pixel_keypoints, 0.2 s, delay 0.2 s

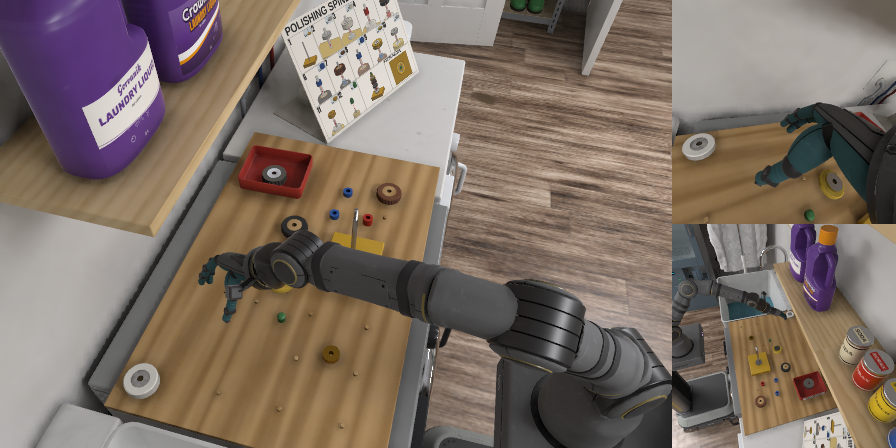R -196 120 868, -43 75 50, -53 -66 54, 70, tips 13 -2 105, 20 80 105, 6 80 105. Base. Camera 902, 3 -64 -76

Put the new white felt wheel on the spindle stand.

R365576485341688471324622474t500500500i500500500m500500500 B500500500
